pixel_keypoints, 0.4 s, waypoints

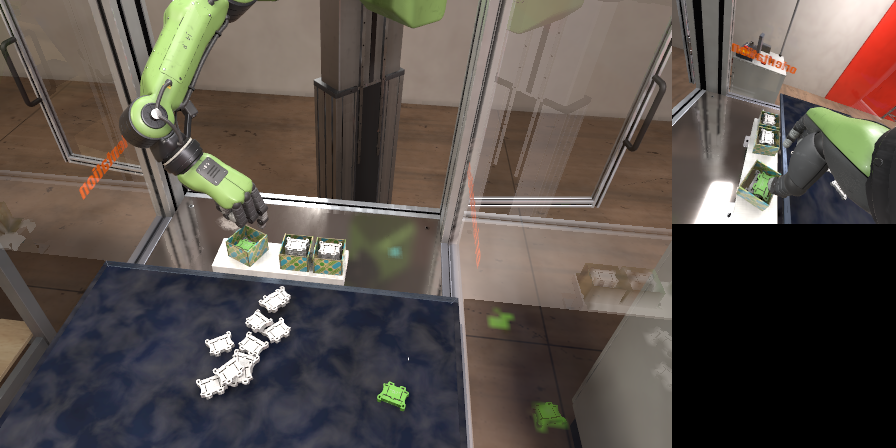R -159 -12 856, 12 63 77, 89 27 -36, 34, tips 15 13 124, 15 80 125, 6 44 74, -10 40 66. Camera 758, 0 -75 -67

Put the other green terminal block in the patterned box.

R387410493393478496424492492t500494500i500506500m500500499r500500500
